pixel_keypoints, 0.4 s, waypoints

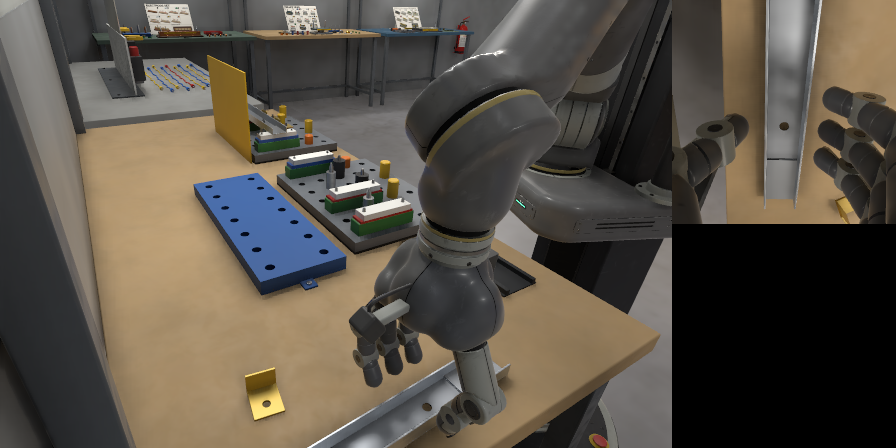R 90 171 444, -5 86 52, -56 -45 70, 60, tips 0 -43 176, 30 40 178, 0 40 178, -30 40 178. Base. Camera 1282, 3 -87 -48

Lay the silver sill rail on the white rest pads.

R591650551602813543549727545t500500500i500500500m500501500r500501500 B500500500
